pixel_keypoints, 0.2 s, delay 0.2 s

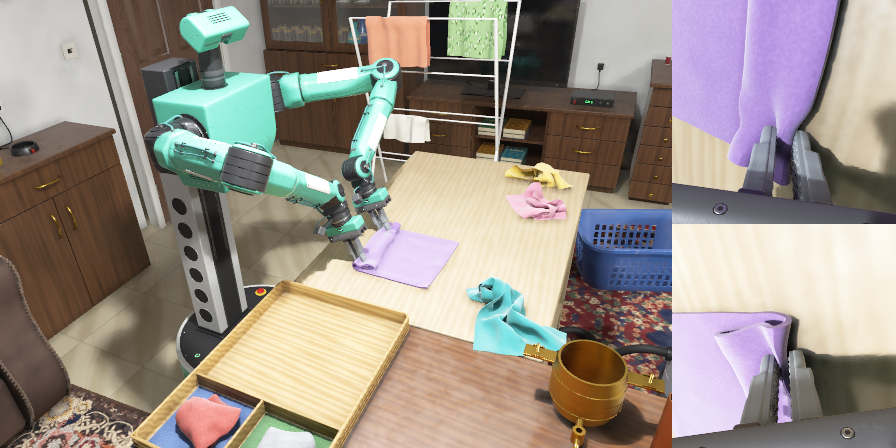R 70 97 1542, 43 86 27, -77 20 60, 10. L 152 10 1679, 43 86 28, -77 20 60, 13. Base. Camera 1668, -7 -86 -51

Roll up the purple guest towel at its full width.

R506497500526548502521549498 L531455500544505498550502502 B500500500
